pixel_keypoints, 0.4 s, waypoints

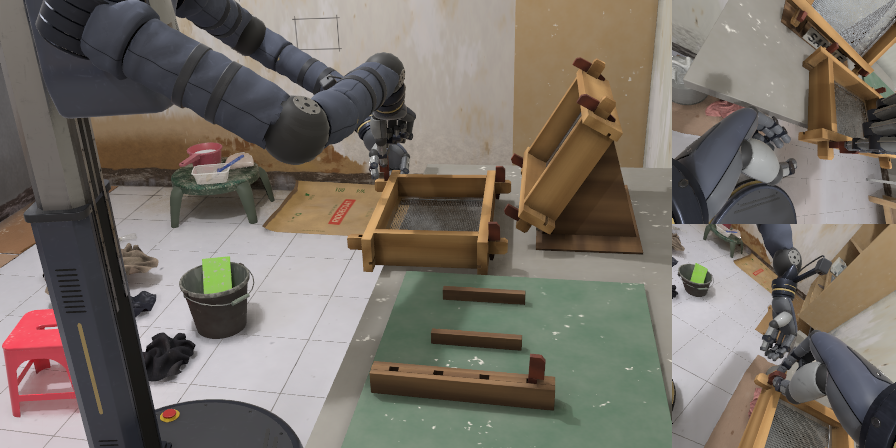R 95 -128 1486, 3 90 44, 22 -44 87, 0, tips 15 36 124, 16 54 125, 7 45 63, -10 43 56, -22 41 51. L 101 -94 1584, -25 72 -65, -90 -42 -12, 24, tips 15 -27 124, 21 -67 125, 4 -66 125, -13 -67 122, -28 -69 109. Camera 1413, -8 -91 -41

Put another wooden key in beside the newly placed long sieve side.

R547319503t501506498i501492497m500500501r500500500l500500500 L559375501540425500556437500t500500500i500500500m500500500r500499500l500500500
